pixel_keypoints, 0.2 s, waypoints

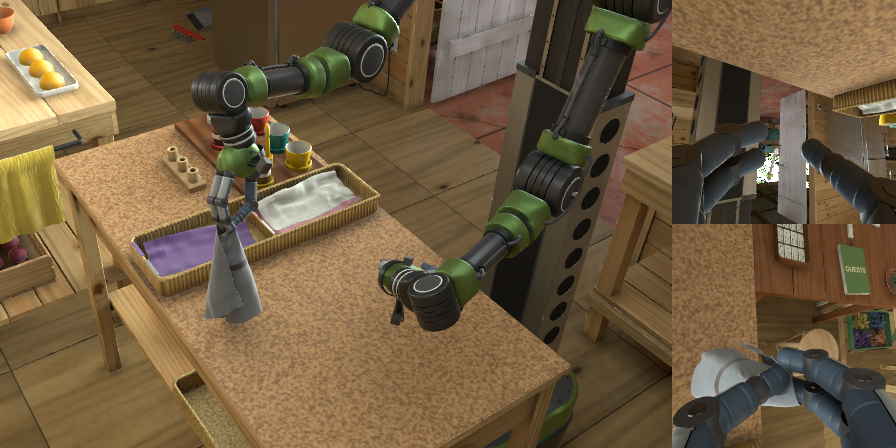R -190 0 1420, -18 98 5, -68 -8 -73, 0, tips 0 -4 142, 12 4 145, -12 3 144. L 148 88 1536, 24 -9 97, -94 -28 20, 26, tips 0 22 146, 12 -21 147, -12 -21 147. Base. Camera 1183, 3 -79 -61

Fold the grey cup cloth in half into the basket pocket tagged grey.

R407399501400499501392496501t500513493i500489494m500490494 L565581500566562499585571500t500499500i500500500m500501500 B500500500
